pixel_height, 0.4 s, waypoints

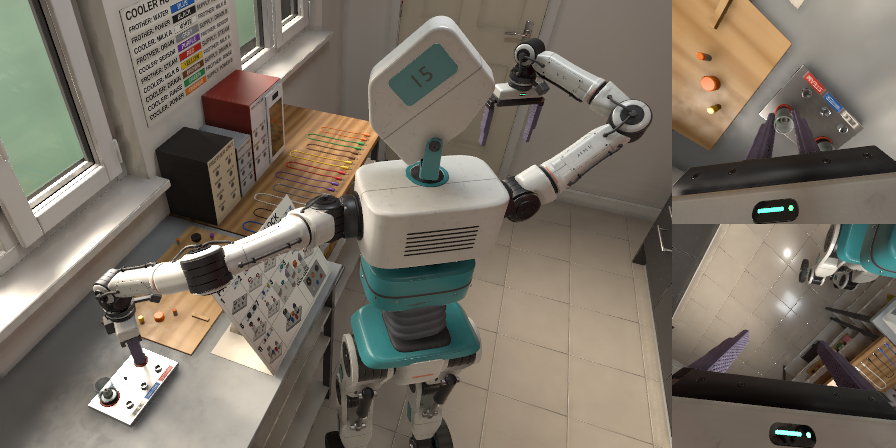R 518 739 1267, 0 100 0, -98 0 -19, 128. L -485 1104 757, 0 100 0, 48 0 -88, 31. Base. Camera 1156, 2 65 76, 100 -3 0

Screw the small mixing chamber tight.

R504138417 L138352052500599499469
